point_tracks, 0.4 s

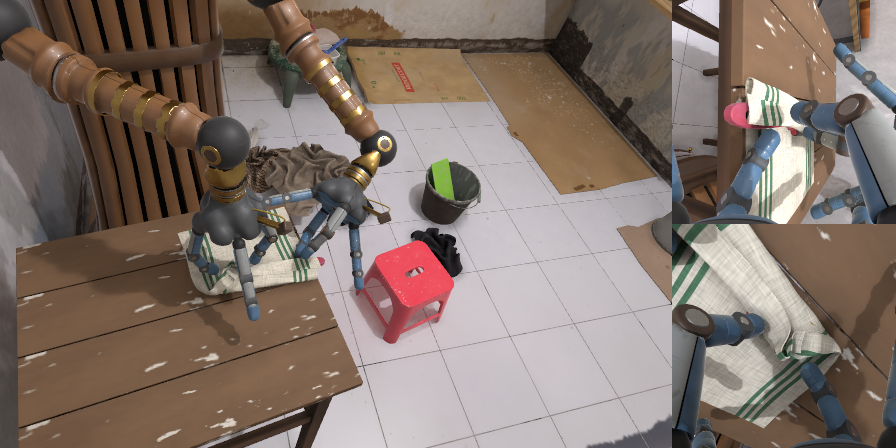R -202 76 914, -10 72 69, -91 21 -35, 60, tips 0 -40 179, 141 0 162, 0 39 179, -143 0 160. L -66 56 956, -57 79 -23, 35 -2 -94, 22, tips 0 23 179, 145 0 159, 0 -19 177, -142 0 162. Camera 1540, 15 -62 -77
0: (229.4, 217.2, 0.831)
1: (252.8, 256.4, 0.928)
2: (213.1, 266.0, 0.900)
3: (0.000, -0.040, 0.179)
4: (0.141, 0.000, 0.162)
5: (0.000, 0.039, 0.179)
6: (-0.143, 0.000, 0.160)
10: (336.0, 204.6, 0.984)
11: (306.2, 250.2, 0.937)
12: (300.4, 249.4, 0.976)
13: (0.000, 0.023, 0.179)
14: (0.145, 0.000, 0.159)
15: (0.000, -0.019, 0.177)
16: (-0.142, 0.000, 0.162)

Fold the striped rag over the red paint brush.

0: (229.5, 217.3, 0.831)
1: (253.0, 256.4, 0.928)
2: (212.9, 266.1, 0.900)
3: (0.000, -0.041, 0.179)
4: (0.142, 0.000, 0.160)
5: (0.000, 0.041, 0.179)
6: (-0.147, 0.000, 0.158)
10: (337.2, 204.1, 0.984)
11: (307.5, 249.9, 0.936)
12: (301.3, 248.8, 0.979)
13: (0.000, 0.022, 0.179)
14: (0.146, 0.000, 0.157)
15: (0.000, -0.023, 0.179)
16: (-0.146, 0.000, 0.157)
